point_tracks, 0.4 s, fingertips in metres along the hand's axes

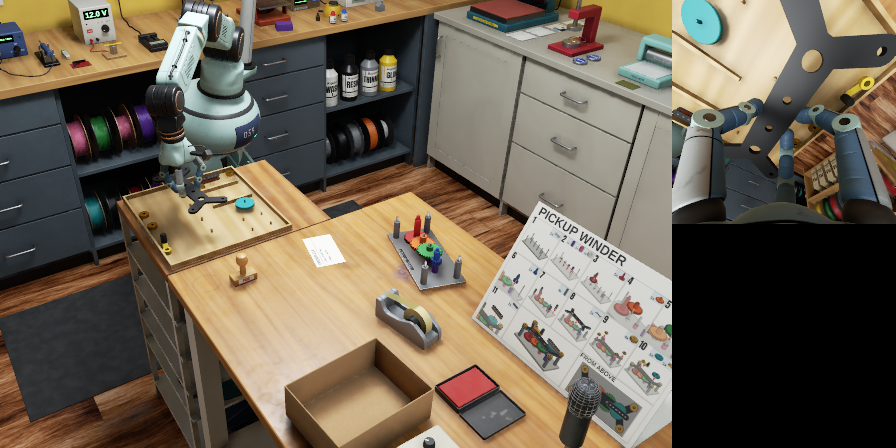R -396 -91 1756, 6 82 58, -77 40 -49, 35, tips 0 -34 147, 16 14 144, -16 14 144. Base. Camera 1824, 1 -83 -56
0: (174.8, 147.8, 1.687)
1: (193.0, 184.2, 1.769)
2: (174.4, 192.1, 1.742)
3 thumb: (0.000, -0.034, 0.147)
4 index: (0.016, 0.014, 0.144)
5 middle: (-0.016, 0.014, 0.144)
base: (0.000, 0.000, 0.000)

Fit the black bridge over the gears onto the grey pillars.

0: (171.9, 143.6, 1.691)
1: (186.4, 180.2, 1.774)
2: (175.0, 187.2, 1.749)
3 thumb: (0.000, -0.016, 0.141)
4 index: (0.009, -0.001, 0.139)
5 middle: (-0.011, 0.003, 0.140)
